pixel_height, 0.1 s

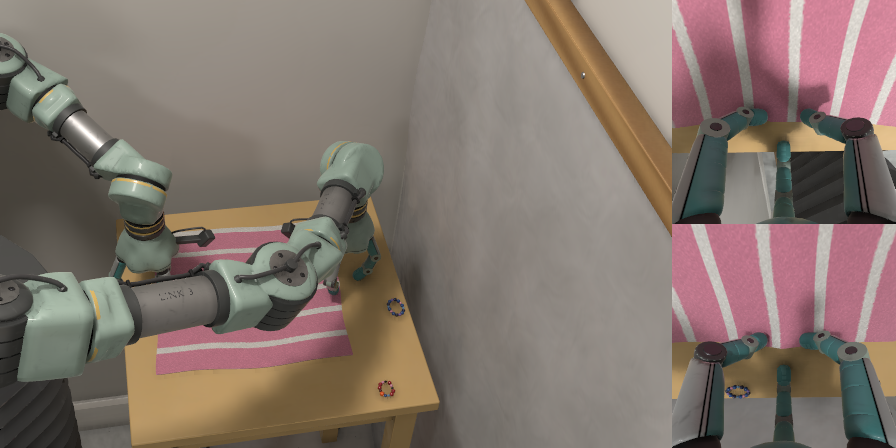R 90 1189 1067, 0 100 0, 33 0 94, 43, tips 0 -30 146, 25 14 146, -26 15 147. L -213 1189 1010, 1 100 0, 65 0 -76, 43, tips 0 30 146, 26 -15 146, -25 -15 147. Camera 1204, 5 71 71, 100 -7 0

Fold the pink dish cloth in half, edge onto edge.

R339275011499500499502t500500500i502502501m499500500 L151293011499500501501t500500500i500500501m499500500
